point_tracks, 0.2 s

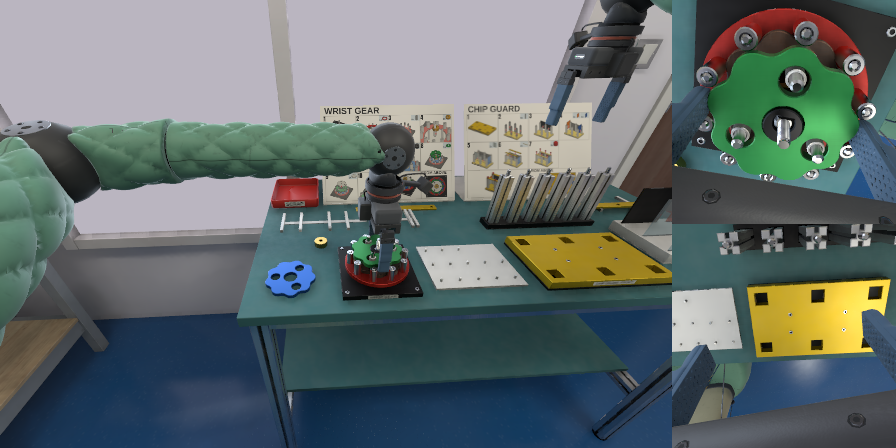R 493 -218 568, 0 84 54, 97 -13 19, 110. L 88 50 583, 0 84 55, 6 54 -84, 104. Base. Camera 425, 0 -84 -54
0: (607.5, 46.6, 0.503)
1: (550.2, 117.9, 0.555)
2: (601.6, 114.5, 0.580)
10: (382.4, 195.6, 0.517)
11: (383.3, 266.7, 0.531)
12: (372.1, 229.9, 0.635)
base: (0.000, 0.000, 0.000)

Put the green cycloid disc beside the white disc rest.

0: (607.7, 46.4, 0.502)
1: (550.3, 117.8, 0.555)
2: (601.7, 114.4, 0.580)
10: (383.0, 185.7, 0.506)
11: (383.3, 256.4, 0.525)
12: (372.9, 224.0, 0.619)
